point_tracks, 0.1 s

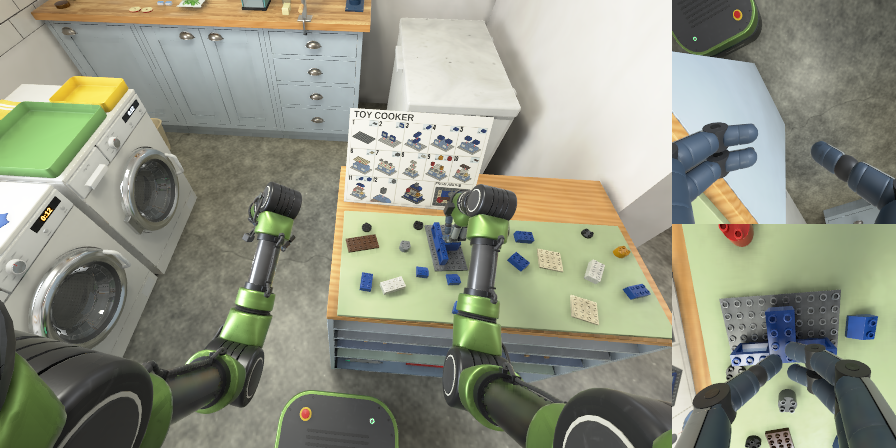R 321 26 864, 0 56 83, 5 83 -56, 3, tips 0 -10 146, 12 10 147, -12 10 146. L -179 45 877, 0 56 83, -82 -47 32, 44, tips 0 31 129, 12 -30 130, -12 -30 131. Base. Camera 826, 0 -56 -83
0: (463.0, 206.4, 0.765)
1: (447.3, 228.8, 0.870)
2: (449.3, 235.6, 0.857)
3: (0.000, -0.010, 0.146)
4: (0.012, 0.010, 0.147)
5: (-0.012, 0.010, 0.146)
10: (264.7, 214.1, 0.778)
11: (264.5, 233.3, 0.887)
12: (281.3, 244.0, 0.866)
13: (0.000, 0.031, 0.129)
14: (0.012, -0.030, 0.130)
15: (-0.012, -0.030, 0.131)
base: (0.000, 0.000, 0.000)

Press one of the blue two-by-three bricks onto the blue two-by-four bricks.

0: (454.1, 209.9, 0.755)
1: (438.6, 231.9, 0.861)
2: (442.1, 239.3, 0.847)
3: (0.000, -0.012, 0.146)
4: (0.012, 0.012, 0.147)
5: (-0.012, 0.011, 0.146)
10: (264.7, 214.2, 0.778)
11: (264.5, 233.3, 0.887)
12: (281.4, 244.1, 0.866)
15: (-0.012, -0.030, 0.130)
